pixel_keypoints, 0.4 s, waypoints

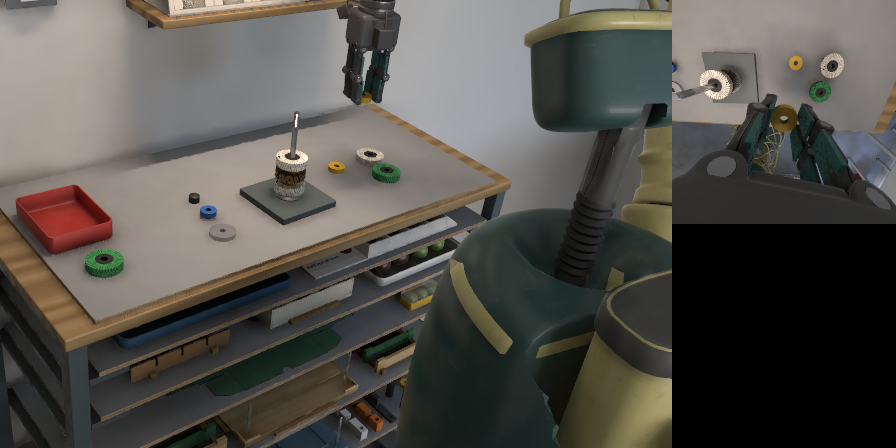R 50 -248 1455, -13 85 52, 88 -14 45, 30. Camera 756, 12 -85 -52

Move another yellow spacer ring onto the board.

R530301549510389549531385546
